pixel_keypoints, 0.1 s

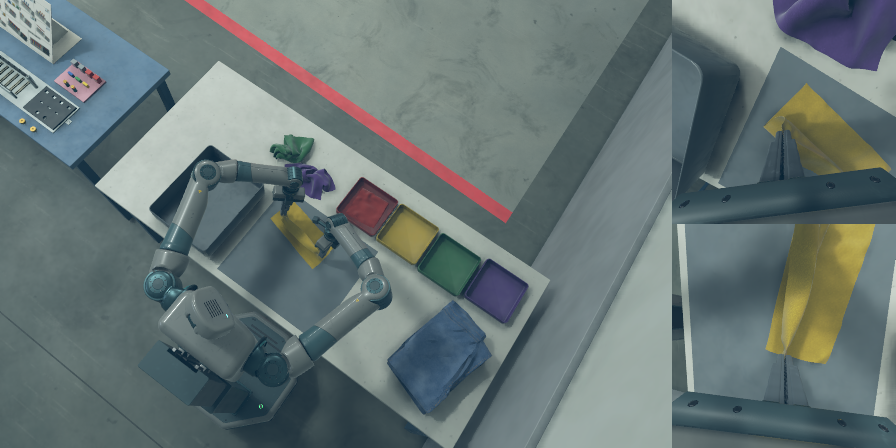R -58 128 2194, -24 50 83, 63 -57 52, 2. L -229 -52 2243, -24 51 83, 97 6 24, 2. Base. Camera 2976, 5 -34 -94

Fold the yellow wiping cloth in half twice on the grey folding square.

R492523501485543502486542499 L451458501448481500447480501 B500500500
